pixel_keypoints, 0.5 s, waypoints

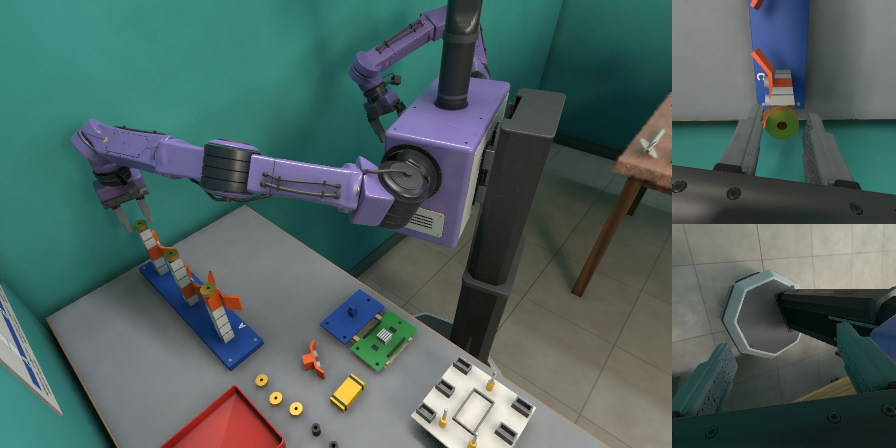R 180 -270 1186, 48 80 37, 65 -3 -76, 94. L -467 -5 931, 6 76 64, -82 40 -40, 38. Base. Camera 758, -6 -76 -64

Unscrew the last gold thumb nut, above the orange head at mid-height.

R541310500 L282432501296490528310501473 B500500500
